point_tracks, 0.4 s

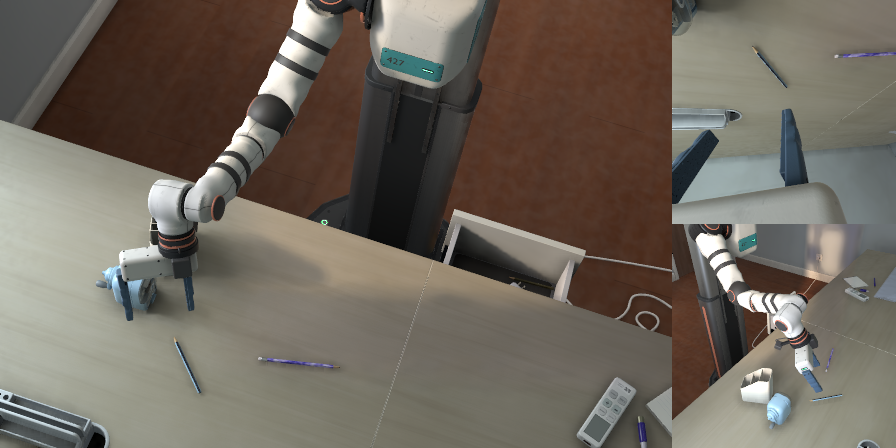R -267 141 1712, 4 87 50, 97 -15 17, 96. Camera 1689, 7 -54 -84
0: (177.5, 244.5, 1.652)
1: (153.1, 307.0, 1.702)
2: (218.0, 296.6, 1.722)

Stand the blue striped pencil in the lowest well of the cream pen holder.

0: (178.9, 255.0, 1.683)
1: (154.9, 316.1, 1.733)
2: (218.6, 305.8, 1.753)
